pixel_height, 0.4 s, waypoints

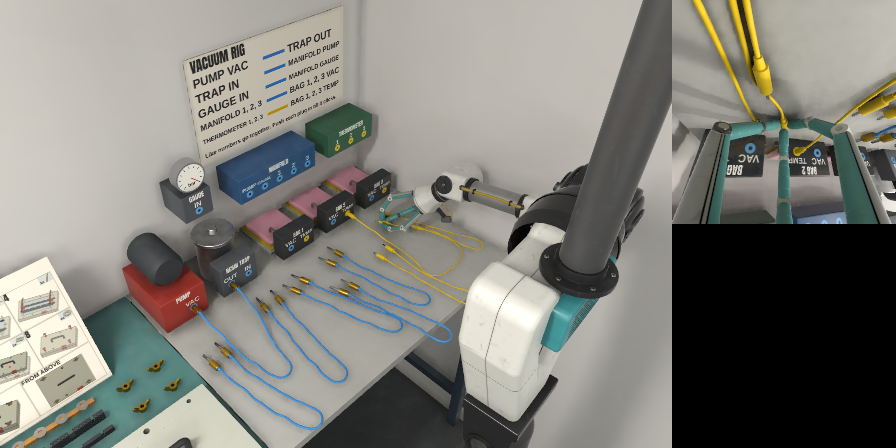R 140 1087 1311, -65 71 28, -67 -35 -65, 8, tips 0 -12 198, 10 6 198, -7 4 198. Base. Camera 1101, 0 64 77, 100 0 0

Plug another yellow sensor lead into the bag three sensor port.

R384220013500500500492t500504500i494495498m504498498
